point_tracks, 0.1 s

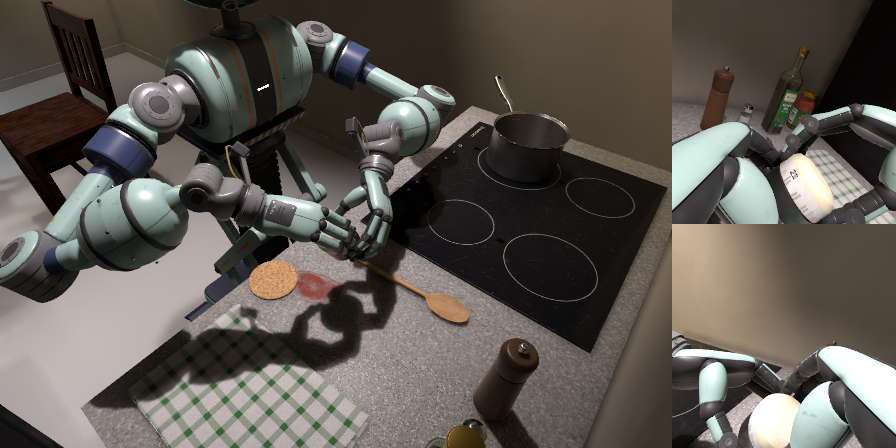R -8 16 678, 49 36 80, 82 12 -56, 55, tips 15 12 124, 21 82 126, 4 82 125, -12 76 122. L 8 28 703, -68 73 6, -55 -56 62, 58, tips 15 -12 124, 21 -85 126, 4 -85 125, -12 -81 122. Camera 1560, -2 -72 -69
0: (289.6, 204.4, 0.582)
1: (313.1, 229.7, 0.699)
2: (349.0, 235.8, 0.657)
3: (0.015, 0.012, 0.124)
4: (0.021, 0.082, 0.126)
5: (0.004, 0.082, 0.125)
6: (-0.012, 0.076, 0.122)
10: (386.6, 188.2, 0.696)
11: (327.6, 226.1, 0.727)
12: (352.6, 252.2, 0.678)
13: (0.015, -0.012, 0.124)
14: (0.021, -0.085, 0.126)
15: (0.004, -0.085, 0.125)
16: (-0.012, -0.081, 0.122)

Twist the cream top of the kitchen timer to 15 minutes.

0: (289.6, 204.1, 0.582)
1: (316.6, 230.0, 0.694)
2: (345.3, 234.8, 0.661)
3: (0.017, 0.039, 0.119)
4: (0.020, 0.065, 0.123)
5: (0.005, 0.073, 0.124)
10: (386.7, 187.9, 0.696)
11: (330.5, 228.7, 0.721)
12: (349.6, 248.6, 0.684)
13: (0.018, -0.054, 0.112)
14: (0.020, -0.059, 0.121)
15: (0.004, -0.070, 0.122)
16: (-0.012, -0.079, 0.122)
